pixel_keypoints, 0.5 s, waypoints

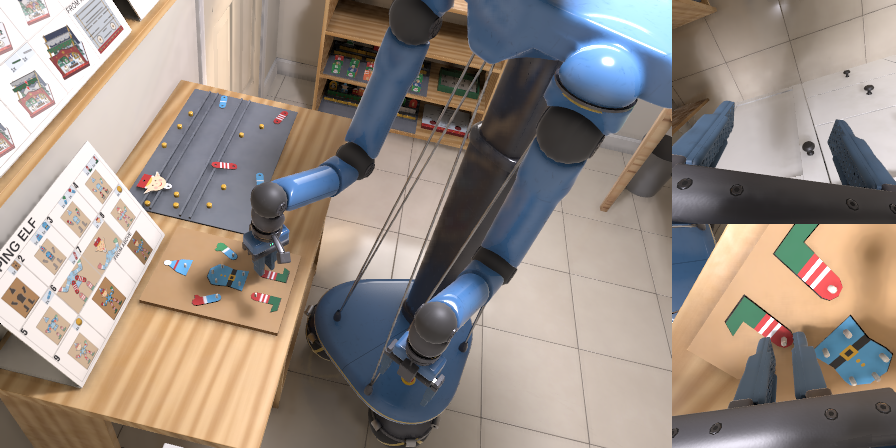R -169 99 1343, -14 67 73, -76 40 -51, 20. L 145 328 1182, -15 68 72, 77 54 -35, 94. Base. Camera 1120, 13 -66 -74

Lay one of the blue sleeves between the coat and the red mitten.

R430506493435550493421561493 B500500500
